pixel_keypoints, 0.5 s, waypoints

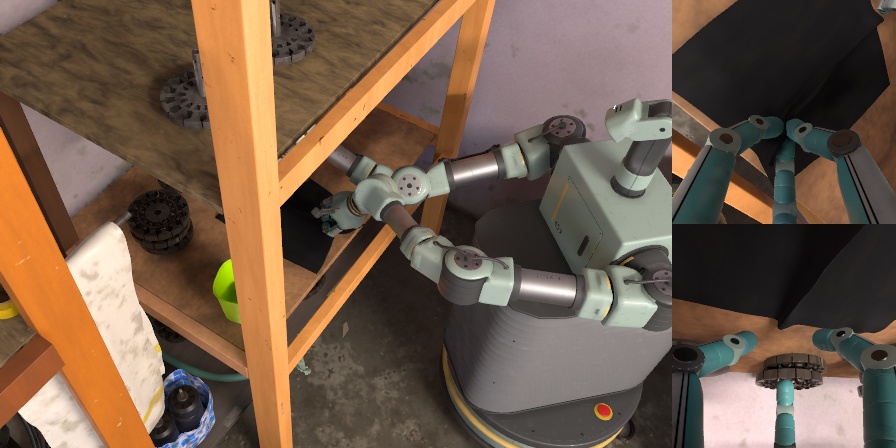R -213 -132 1748, -56 34 75, -69 32 -66, 57, tips 0 -35 147, 33 18 147, -31 19 147. L -17 -7 1651, -44 25 86, -63 -77 -9, 4, tips 0 10 148, 10 -3 147, -8 -3 147. Camera 1920, 3 -63 -77

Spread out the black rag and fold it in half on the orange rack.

R440398503430420504405433501t500495500i503502499m496502499 L514475500486484499498505501t500475484i471513478m529516476
